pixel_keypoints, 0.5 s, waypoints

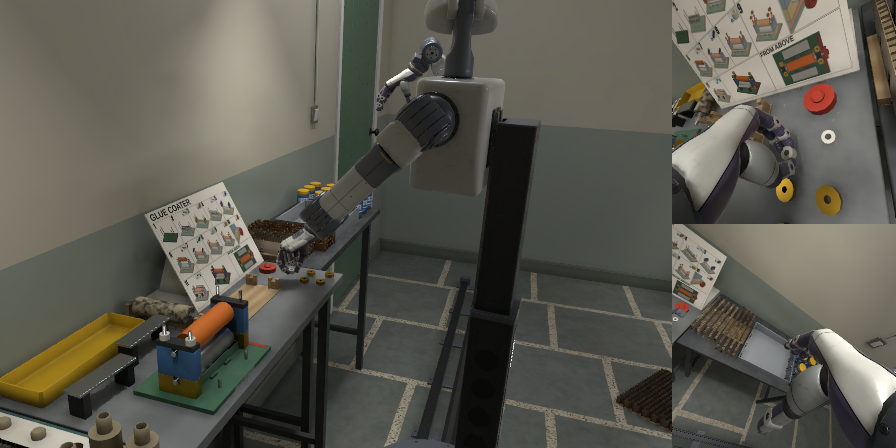R 202 -394 1882, -4 95 30, -91 -15 38, 96, tips 15 -12 123, 21 106 124, 4 106 125, -13 107 122, -28 104 102. L -139 142 1738, -5 95 30, 97 -2 23, 13, tips 16 -33 123, 24 -61 125, 6 -61 124, -10 -42 56, -22 -42 51. Base. Camera 701, 4 -95 -30

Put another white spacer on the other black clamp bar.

R560273500 L449491462451547462445548464t501493498i499503499m500502499r500500500l500500500 B500500500
